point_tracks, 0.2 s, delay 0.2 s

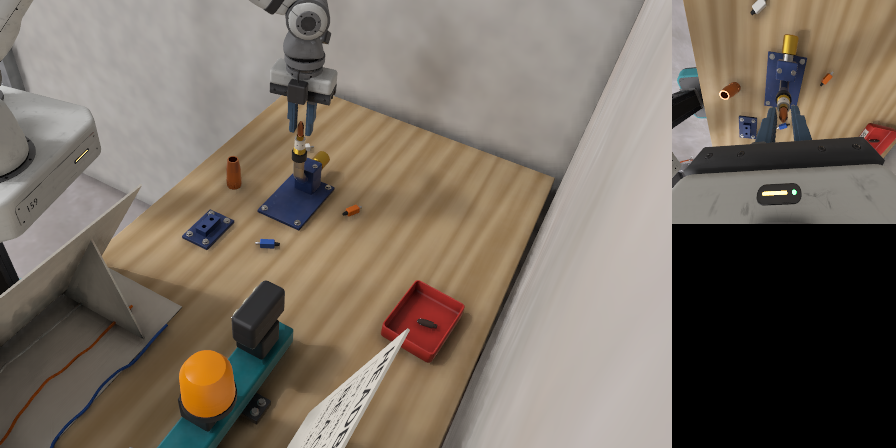R -65 -184 1121, -8 71 70, 96 24 -12, 20. Base. Camera 852, 8 -71 -70
0: (303.2, 68.6, 1.037)
1: (290.1, 123.0, 1.123)
2: (310.6, 127.7, 1.118)
base: (0.000, 0.000, 0.000)

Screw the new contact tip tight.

0: (302.8, 68.6, 1.037)
1: (291.8, 129.1, 1.111)
2: (308.0, 121.6, 1.132)
